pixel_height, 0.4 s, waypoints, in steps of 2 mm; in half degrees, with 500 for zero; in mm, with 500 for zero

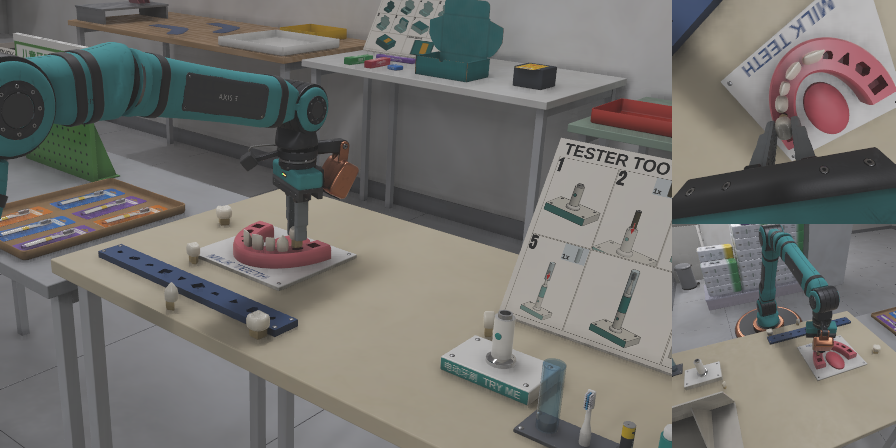R -56 537 1425, 1 100 -1, -45 1 89, 21. Camera 1404, 1 34 94, 100 -2 0

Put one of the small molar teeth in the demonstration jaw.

R296234430500500500496
